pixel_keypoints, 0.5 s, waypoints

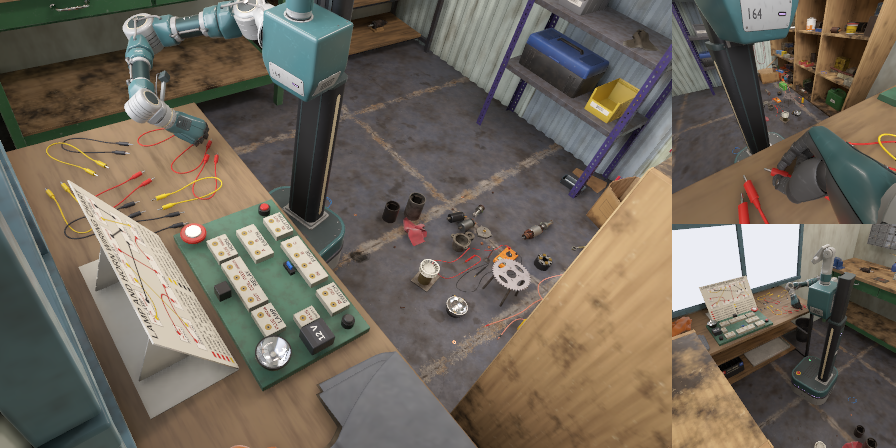R -417 -280 1520, -4 10 99, 96 27 1, 0, tips 15 36 125, 16 58 126, 7 44 69, -10 41 61, -22 40 55. Base. Camera 1791, 14 -66 -74

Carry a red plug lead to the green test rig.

R352335511366354511373361507t501505499i500495498m500500500r500500501l500499501
